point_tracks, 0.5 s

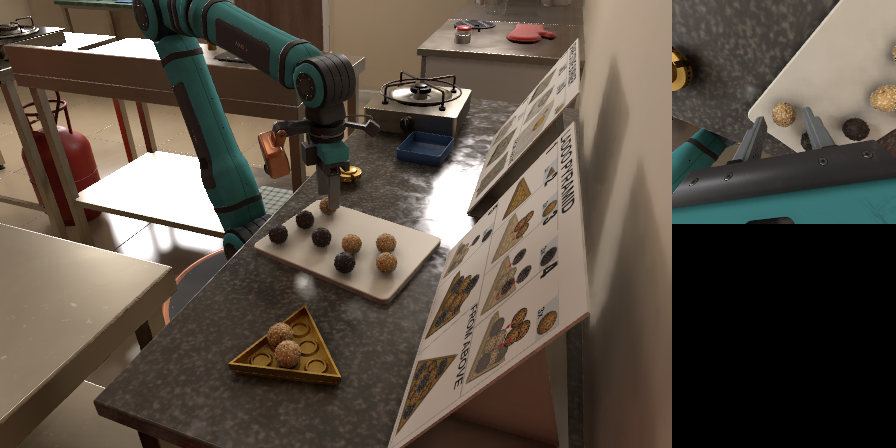R -15 -55 989, 2 85 53, 35 49 -80, 51. Camera 528, -2 -85 -53
0: (325.6, 136.7, 0.925)
1: (321.4, 186.7, 1.017)
2: (333.7, 203.0, 0.961)

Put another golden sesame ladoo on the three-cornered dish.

0: (326.2, 146.9, 0.937)
1: (322.0, 195.5, 1.029)
2: (334.1, 212.1, 0.972)
